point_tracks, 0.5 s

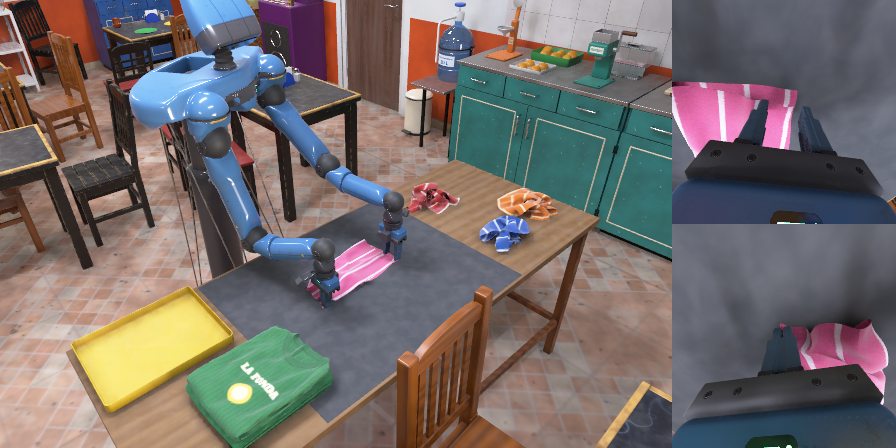R -32 264 1702, 3 82 57, -64 -42 64, 2. L 208 109 1883, 4 83 56, 68 39 -62, 44. Base. Camera 1981, -3 -83 -56
0: (323.9, 274.3, 1.634)
1: (327.4, 303.4, 1.695)
2: (323.3, 300.0, 1.709)
10: (391.7, 225.7, 1.817)
11: (397.4, 256.1, 1.864)
12: (384.5, 248.8, 1.903)
base: (0.000, 0.000, 0.000)

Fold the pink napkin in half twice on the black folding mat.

0: (323.8, 275.4, 1.637)
1: (327.3, 304.2, 1.698)
2: (323.3, 300.9, 1.712)
10: (392.3, 223.5, 1.811)
11: (397.9, 254.0, 1.858)
12: (385.0, 246.8, 1.898)
